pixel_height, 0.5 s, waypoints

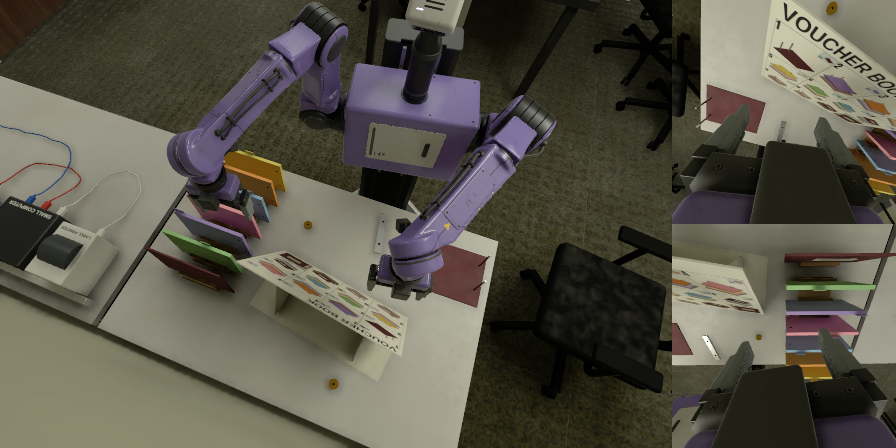R -242 727 390, 0 100 0, -98 0 19, 94. L 135 755 215, 0 100 0, -98 0 20, 94. Base. Camera 1048, 1 90 44, 100 -1 0

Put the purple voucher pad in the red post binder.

R210211267490435491448 L404279263513541544456 B500500500
